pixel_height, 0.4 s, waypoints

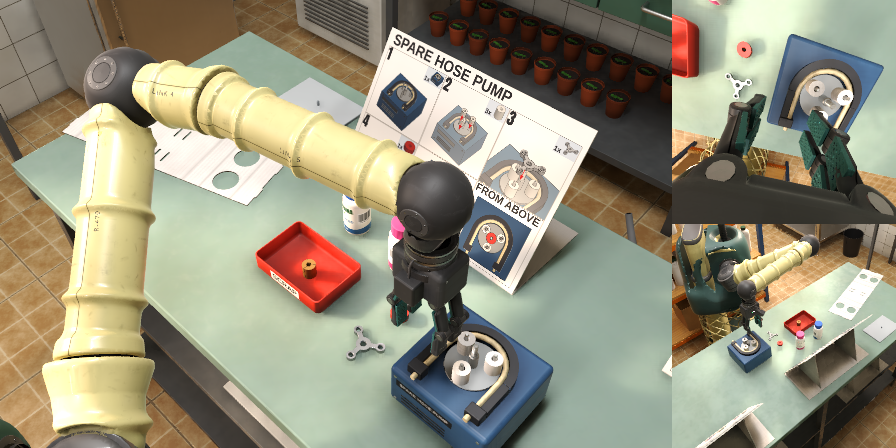R 79 782 533, 1 100 0, 70 -1 -71, 56. Camera 956, -4 74 67, 100 5 0

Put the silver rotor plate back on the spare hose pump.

R384303153501500500508
